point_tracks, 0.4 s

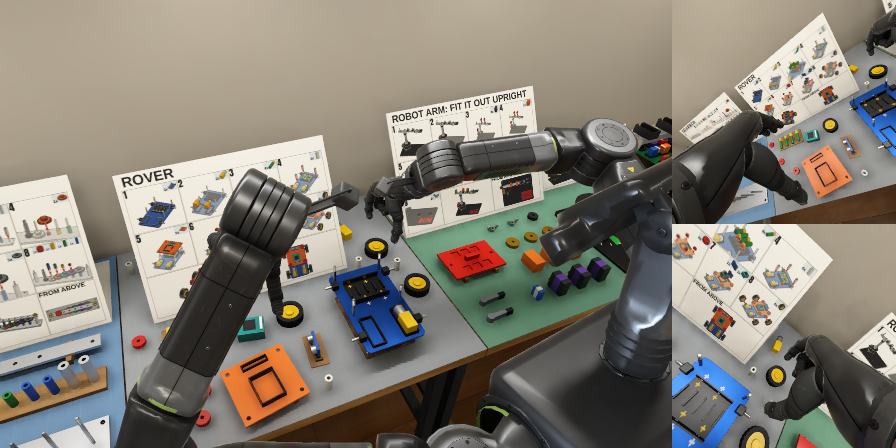R 95 2 970, -7 79 61, -52 -55 65, 50, tips 15 2 124, 15 91 125, 6 44 74, -10 40 66, -21 39 60. L -106 76 654, 0 77 64, 48 56 -67, 96, tips 15 12 123, 21 -106 124, 4 -106 125, -13 -107 122, -28 -104 102. Base. Camera 758, 0 -77 -64
0: (388.7, 174.7, 0.897)
1: (390.8, 233.4, 0.947)
2: (371.0, 215.1, 0.992)
3: (0.015, 0.002, 0.124)
4: (0.015, 0.091, 0.125)
5: (0.006, 0.044, 0.074)
6: (-0.010, 0.040, 0.066)
7: (-0.021, 0.039, 0.060)
10: (249.7, 210.3, 0.578)
11: (276.3, 305.5, 0.615)
12: (245.1, 252.5, 0.693)
13: (0.015, 0.012, 0.123)
14: (0.021, -0.106, 0.124)
15: (0.004, -0.106, 0.125)
16: (-0.013, -0.107, 0.122)
17: (-0.028, -0.104, 0.102)
base: (0.000, 0.000, 0.000)

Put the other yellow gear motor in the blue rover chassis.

0: (374.6, 162.1, 0.963)
1: (376.6, 217.9, 1.012)
2: (357.9, 201.5, 1.057)
3: (0.015, 0.003, 0.124)
7: (-0.021, 0.039, 0.059)
10: (249.9, 210.7, 0.578)
11: (276.3, 305.9, 0.615)
12: (245.2, 252.9, 0.693)
